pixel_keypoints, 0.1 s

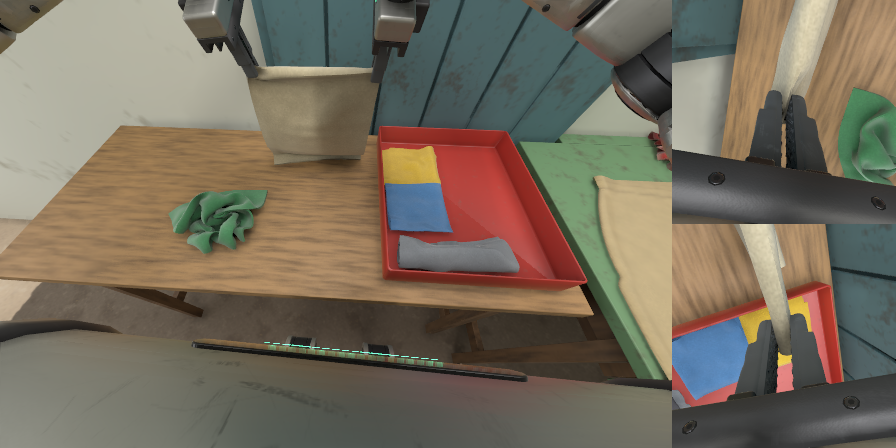R 74 -275 401, -3 22 97, 6 -97 22, 12. L -156 -287 409, 13 23 97, -4 97 -22, 6. Base. Head 5 58. Camera 1268, 0 -53 -85

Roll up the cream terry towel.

R558191535539318514539301518 L372187532413310513415298515 B500500500
